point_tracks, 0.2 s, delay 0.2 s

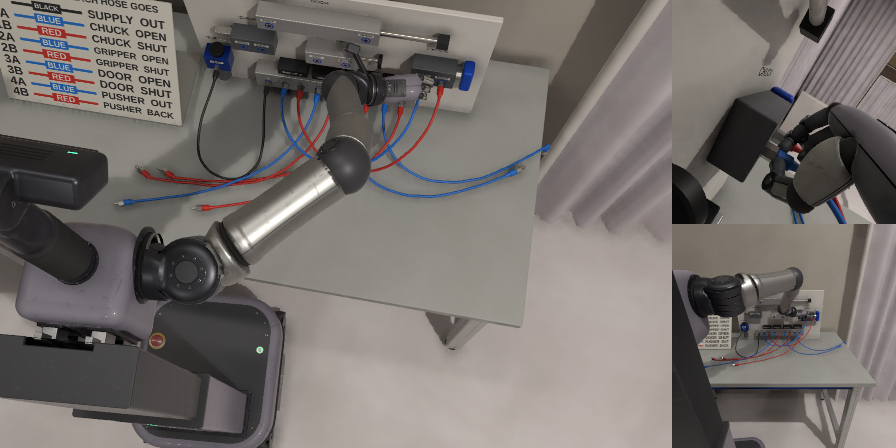R 177 -283 1466, 50 -8 86, 87 2 -50, 2, tips 14 29 90, 15 48 93, 6 38 53, -9 36 47. Base. Camera 2281, -2 -30 -95
0: (396.6, 80.0, 1.363)
1: (416.4, 85.5, 1.472)
2: (426.2, 84.7, 1.461)
3: (0.014, 0.029, 0.090)
4: (0.015, 0.048, 0.093)
5: (0.006, 0.038, 0.053)
6: (-0.009, 0.036, 0.047)
base: (0.000, 0.000, 0.000)

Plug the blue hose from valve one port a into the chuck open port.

0: (396.6, 82.0, 1.360)
1: (415.6, 86.9, 1.470)
2: (426.0, 86.0, 1.458)
3: (0.014, 0.027, 0.090)
4: (0.015, 0.050, 0.093)
6: (-0.009, 0.035, 0.048)
base: (0.000, 0.000, 0.001)
